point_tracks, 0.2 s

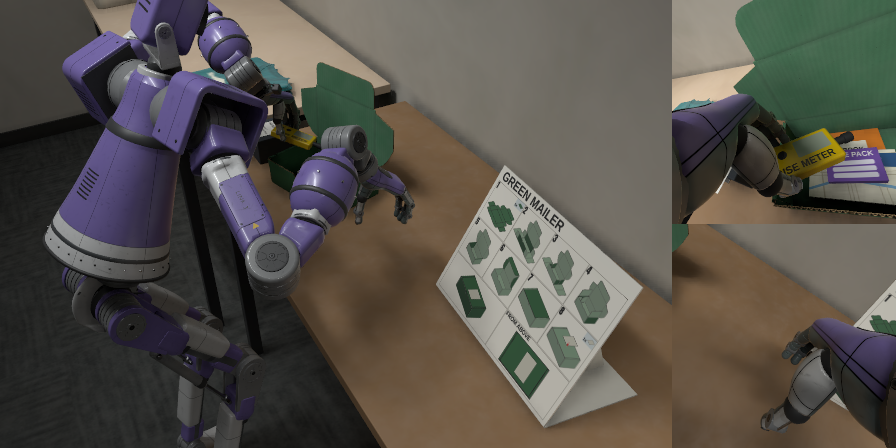R 92 -18 1567, -8 82 57, 93 -14 33, 76, tips 15 1 124, 21 92 126, 4 92 125, -13 93 121. L -121 -240 1897, 20 84 51, -42 54 -73, 44, tips 15 -15 124, 21 -74 126, 4 -73 125, -12 -73 122. Base. Camera 1818, -7 -82 -57
0: (385.2, 166.0, 1.498)
1: (357.4, 217.7, 1.551)
2: (398.8, 211.6, 1.583)
3: (0.015, 0.001, 0.124)
4: (0.021, 0.092, 0.126)
5: (0.004, 0.092, 0.125)
6: (-0.013, 0.093, 0.121)
10: (277.1, 86.3, 1.836)
11: (282.2, 135.4, 1.873)
12: (294.0, 124.3, 1.920)
13: (0.015, -0.015, 0.124)
14: (0.021, -0.074, 0.126)
15: (0.004, -0.073, 0.125)
16: (-0.012, -0.073, 0.122)
base: (0.000, 0.000, 0.000)

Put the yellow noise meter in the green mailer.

0: (385.1, 166.3, 1.499)
1: (357.3, 218.0, 1.551)
2: (398.6, 211.9, 1.583)
4: (0.021, 0.093, 0.126)
10: (283.4, 89.2, 1.838)
11: (290.4, 137.2, 1.877)
12: (301.5, 128.9, 1.911)
13: (0.016, -0.041, 0.119)
14: (0.020, -0.058, 0.122)
15: (0.004, -0.065, 0.123)
16: (-0.012, -0.071, 0.121)
